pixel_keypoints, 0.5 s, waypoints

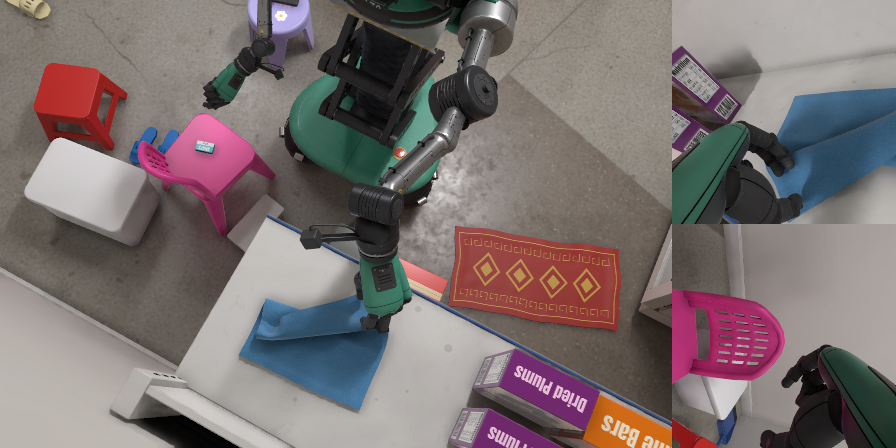R -362 -374 1779, -78 0 62, -22 94 -27, 34, tips 15 13 125, 15 80 126, 7 43 74, -10 40 66, -21 39 60. L 49 138 1035, -13 36 93, -30 -90 31, 26, tips 15 -26 124, 24 -68 125, 6 -67 125, -10 -40 66, -22 -39 59. Camera 2189, 2 -28 -96

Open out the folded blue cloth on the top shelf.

R402297500376291501371319499i500501500m500500500r500500500l500500500 L541598513523603513533646511t500501500i500500500m500500500r500500500l500499500
